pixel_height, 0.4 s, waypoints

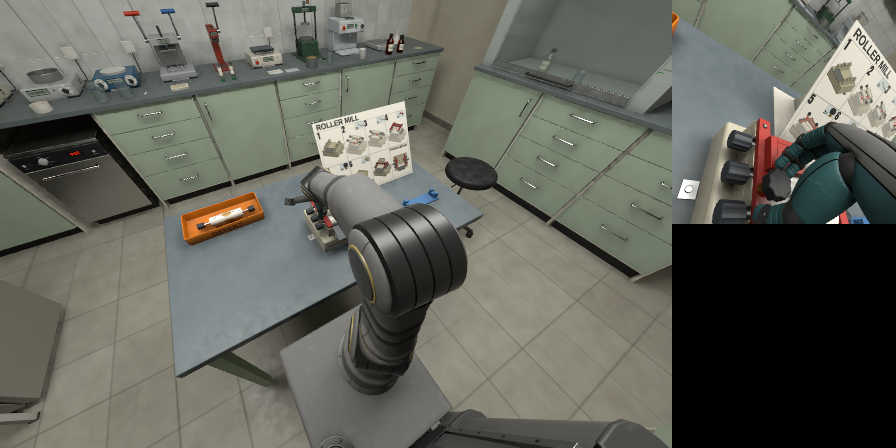R -42 506 482, 0 100 -2, 7 2 100, 38, tips 13 14 104, 18 64 105, 4 64 105. Base. Head -29 50. Camera 642, 0 76 65, 100 0 0

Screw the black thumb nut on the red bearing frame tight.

R322209139501428501501t500501500i500501501m500500500 B500500500 E500500
